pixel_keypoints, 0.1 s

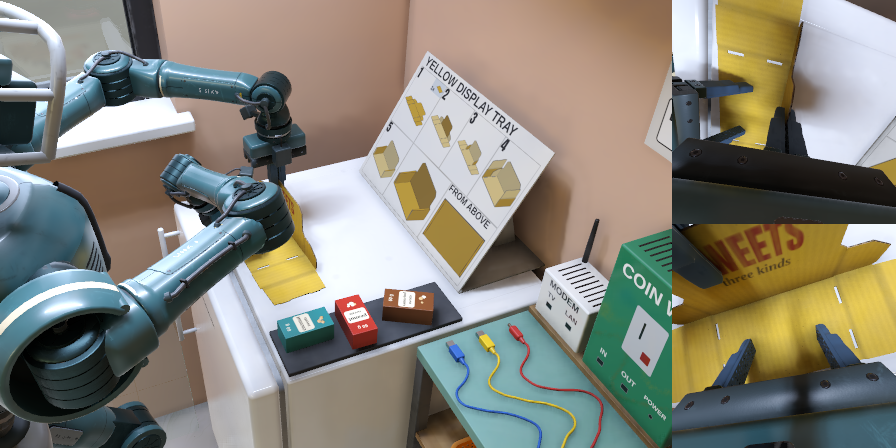R -160 18 1372, 53 50 69, 39 58 -71, 80. L -116 -74 1383, 0 78 63, 90 -28 35, 1. Base. Camera 893, 1 -78 -63

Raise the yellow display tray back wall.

R380468502411493503427539500 L438369504444444503437447505 B500500500
